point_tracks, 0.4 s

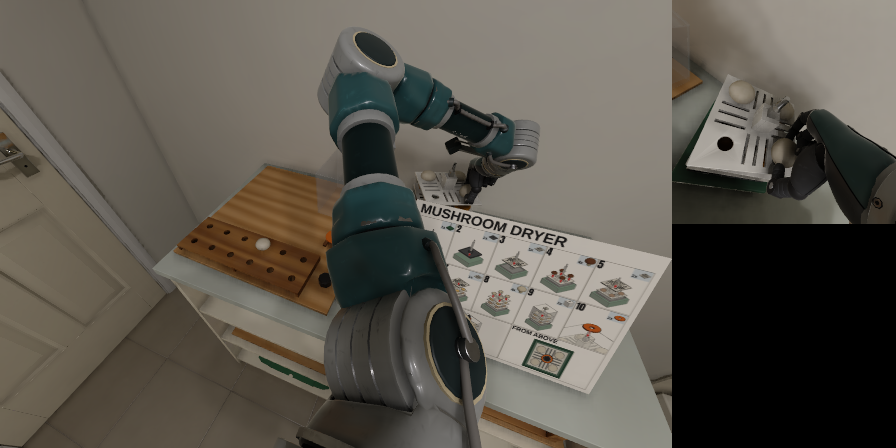R 346 -78 686, 0 71 71, 32 -67 67, 22, tips 19 21 107, 17 71 108, 6 45 66, -10 42 58, -22 41 53. Base. Head -68 45. Camera 613, 0 -71 -71
0: (485.0, 152.7, 0.601)
1: (466.4, 198.4, 0.672)
2: (466.2, 188.9, 0.701)
3: (0.019, 0.021, 0.107)
4: (0.017, 0.071, 0.108)
5: (0.006, 0.045, 0.066)
6: (-0.010, 0.042, 0.058)
7: (-0.022, 0.041, 0.053)
base: (0.000, 0.000, 0.000)
head: (-1.186, 0.785)

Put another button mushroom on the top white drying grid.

0: (487.2, 151.9, 0.600)
1: (468.2, 197.3, 0.672)
2: (468.0, 188.8, 0.698)
3: (0.017, 0.023, 0.106)
4: (0.018, 0.068, 0.107)
5: (0.006, 0.044, 0.066)
base: (0.000, 0.000, -0.001)
